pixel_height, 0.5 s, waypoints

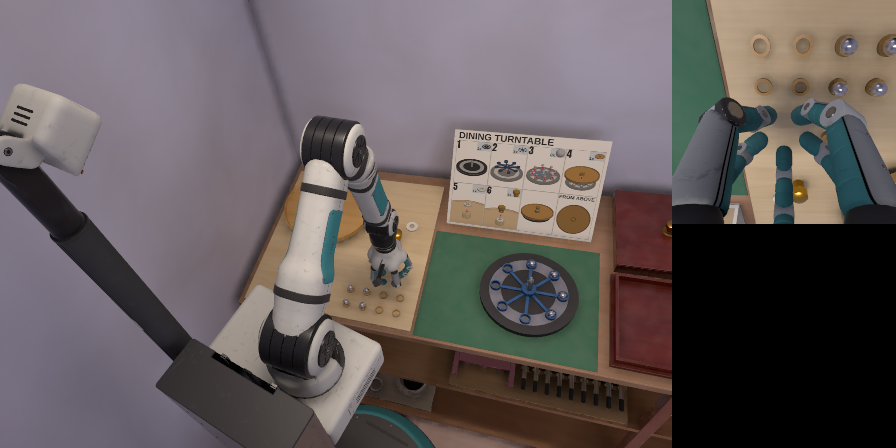R -57 1271 805, 1 100 0, -32 0 95, 34, tips 0 -25 147, 24 -8 146, 14 20 147, -15 21 147, -24 -8 147. Base. Camera 1352, -13 78 62, 99 17 0

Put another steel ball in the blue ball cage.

R364282062500500501499t500500500i500500499m500500500r499500500l501500500 B500500500
